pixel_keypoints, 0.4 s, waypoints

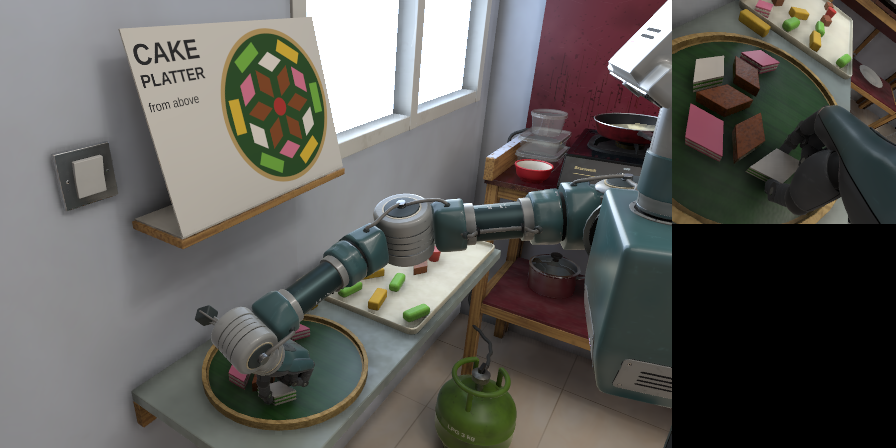R -102 290 896, -12 86 49, 59 -34 74, 18, tips 15 24 124, 15 69 125, 7 45 64, -10 42 57, -22 41 52. Base. Camera 666, 1 -91 -42

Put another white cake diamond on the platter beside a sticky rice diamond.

R446668500433755497450734502t500498500i500501500m500500500r500500500l500500500 B500500500
